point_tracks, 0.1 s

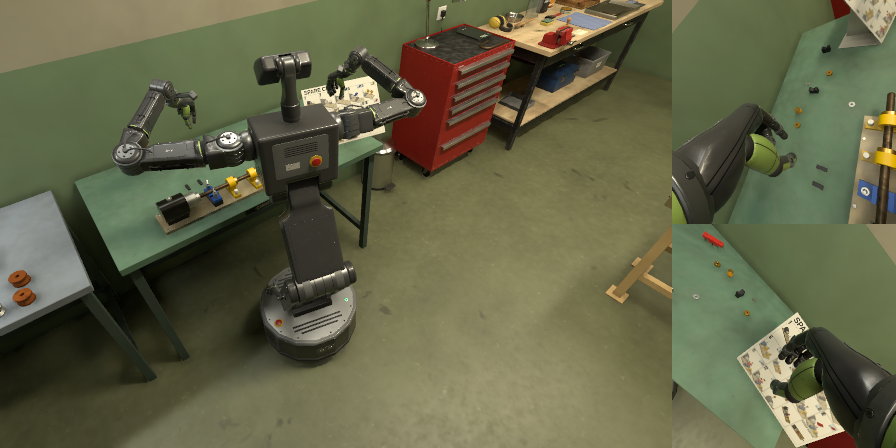R -1 -588 1746, -1 71 71, -79 -44 43, 34, tips 15 22 124, 21 71 125, 4 71 125, -12 72 122, -28 74 109. L -591 -414 1572, 0 70 71, -13 70 -70, 13, tips 15 -27 124, 15 -67 125, 6 -43 74, -10 -40 66, -21 -39 59. Base. Camera 1980, 0 -71 -71
0: (335.1, 67.8, 1.661)
1: (339.5, 95.8, 1.734)
2: (330.1, 92.2, 1.758)
3: (0.015, 0.022, 0.124)
4: (0.021, 0.071, 0.125)
5: (0.004, 0.071, 0.125)
6: (-0.012, 0.072, 0.122)
7: (-0.028, 0.074, 0.109)
10: (182.8, 94.6, 1.486)
11: (189.4, 124.3, 1.560)
12: (192.6, 120.0, 1.583)
13: (0.015, -0.027, 0.124)
14: (0.015, -0.067, 0.125)
15: (0.006, -0.043, 0.074)
16: (-0.010, -0.040, 0.066)
17: (-0.021, -0.039, 0.059)
base: (0.000, 0.000, 0.000)

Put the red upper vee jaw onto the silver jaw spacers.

0: (334.4, 67.8, 1.661)
1: (338.9, 95.7, 1.734)
2: (329.5, 92.2, 1.757)
4: (0.021, 0.071, 0.126)
5: (0.004, 0.072, 0.125)
6: (-0.012, 0.072, 0.121)
7: (-0.027, 0.073, 0.109)
10: (182.1, 94.8, 1.487)
11: (188.8, 124.5, 1.561)
12: (192.0, 120.3, 1.584)
14: (0.015, -0.067, 0.126)
16: (-0.010, -0.041, 0.065)
base: (0.002, 0.015, 0.073)
